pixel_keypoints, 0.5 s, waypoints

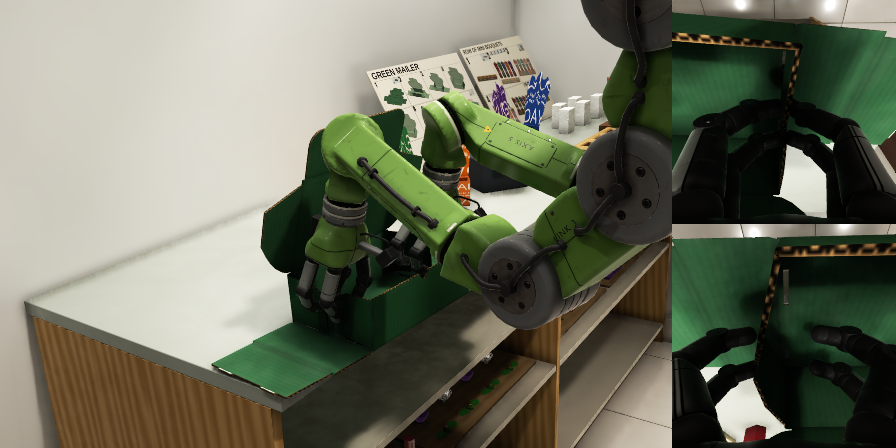R 148 68 1256, -10 89 45, -66 28 -69, 46, tips 18 -31 131, 18 31 131, -18 32 130, -18 -31 130. L -7 124 1083, -11 89 44, -63 28 -72, 0, tips 17 5 145, 18 -8 137, -18 -6 140, -18 8 140. Base. Camera 1297, -7 -95 -31

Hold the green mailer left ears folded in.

R590466488589556488568573490t500500500i500500500m500500500r500500500 L504522500491635500499627500t500485492i500514493m500508496r500491496 B500500500
